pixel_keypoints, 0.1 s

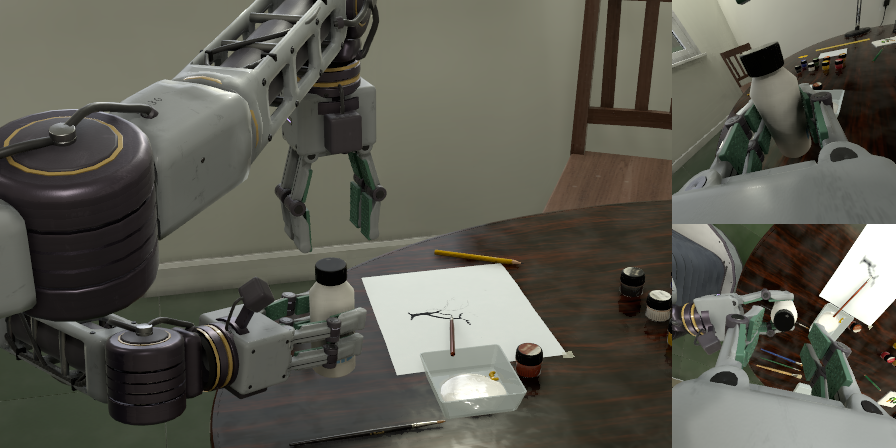R -5 -2 1039, 2 90 44, 93 -18 32, 60. L -5 107 1093, 74 -14 66, 66 31 -68, 46. Camera 695, -2 -90 -44

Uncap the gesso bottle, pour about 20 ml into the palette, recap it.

R490315496 L406683500512661503477632497
